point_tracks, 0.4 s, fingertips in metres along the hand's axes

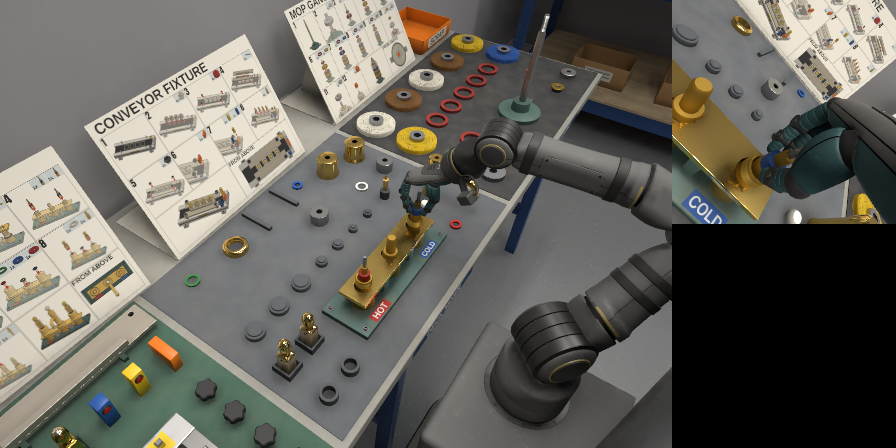R 153 -30 964, -3 69 72, -86 -39 34, 13, tips 13 26 104, 20 51 106, 5 52 105. Base. Camera 779, -1 -69 -72
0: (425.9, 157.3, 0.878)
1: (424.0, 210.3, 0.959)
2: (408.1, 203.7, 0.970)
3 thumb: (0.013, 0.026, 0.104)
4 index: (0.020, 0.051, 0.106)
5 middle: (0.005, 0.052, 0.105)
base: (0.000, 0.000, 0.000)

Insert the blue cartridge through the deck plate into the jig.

0: (425.2, 162.9, 0.886)
1: (420.4, 213.6, 0.969)
2: (410.8, 209.6, 0.976)
3 thumb: (0.015, 0.036, 0.102)
4 index: (0.019, 0.045, 0.104)
5 middle: (0.005, 0.046, 0.103)
